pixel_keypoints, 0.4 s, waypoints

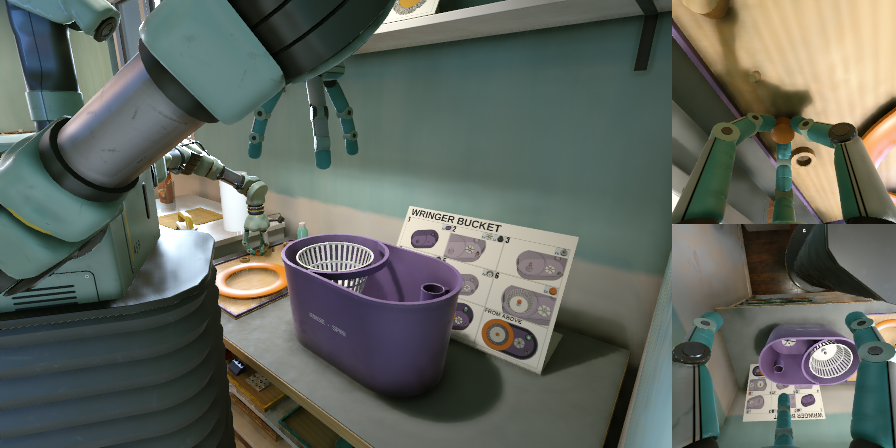R -35 -99 502, 1 96 29, -25 -28 93, 142, tips 0 -82 147, 71 41 147, -71 41 147. L -289 102 1398, 1 95 30, 77 18 -61, 21, tips 0 17 146, 17 -10 146, -17 -10 145. Base. Camera 1332, -1 -96 -29

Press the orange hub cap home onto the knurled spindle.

R471245499486400499464381499 L427454413432505417428503413t500489495i486508493m513508494 B500500500
